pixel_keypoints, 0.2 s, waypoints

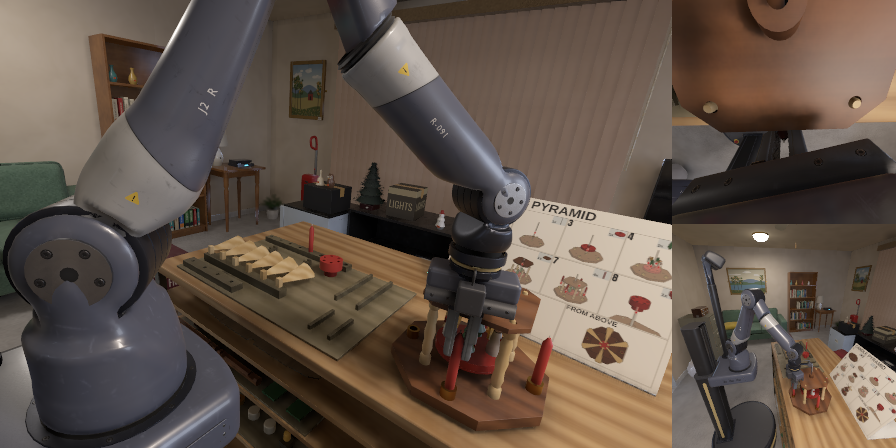R 173 175 479, -7 95 29, 93 17 -33, 13. Base. Camera 1287, 7 -95 -30

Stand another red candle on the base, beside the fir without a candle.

R635571503609681501629690505 B500500500
